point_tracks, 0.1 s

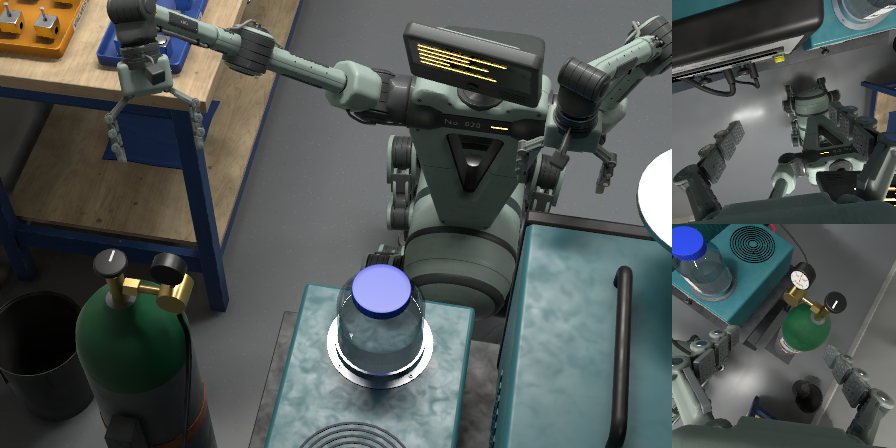R -291 -114 1834, 15 95 28, -97 20 -13, 116. L 375 -67 1839, 2 61 79, -98 -14 13, 116. Camera 2500, -2 -61 -79
0: (146.1, 83.6, 1.800)
1: (200.9, 146.7, 1.843)
2: (119.9, 162.0, 1.825)
10: (570.3, 134.5, 1.744)
11: (518.4, 177.2, 1.848)
12: (600.5, 188.3, 1.830)

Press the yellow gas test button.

0: (146.0, 83.6, 1.801)
1: (200.7, 146.8, 1.843)
2: (119.7, 162.0, 1.825)
10: (570.0, 134.7, 1.744)
11: (518.2, 177.4, 1.848)
12: (600.2, 188.5, 1.831)
